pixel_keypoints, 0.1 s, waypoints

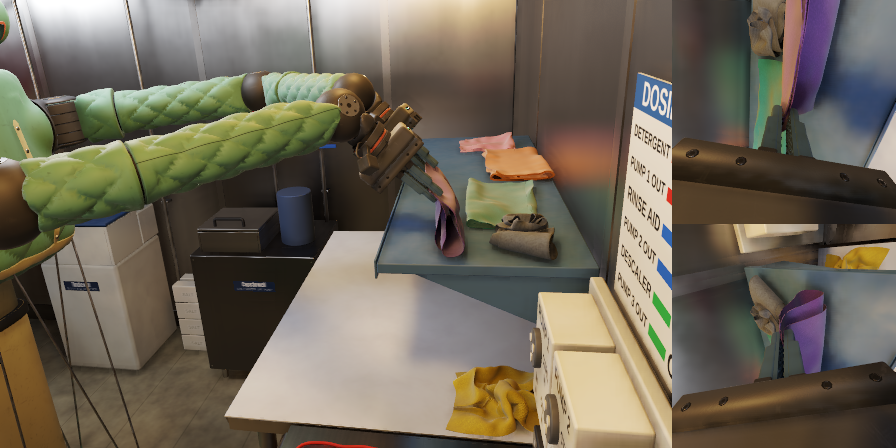R 167 -54 940, 78 59 19, -62 73 29, 3. L 187 -118 1098, 74 68 -3, -57 65 50, 7. Base. Camera 1646, -8 -94 -34

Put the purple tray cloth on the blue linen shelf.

R532405514589462515582474513 L539366512578431510585420513 B500500500
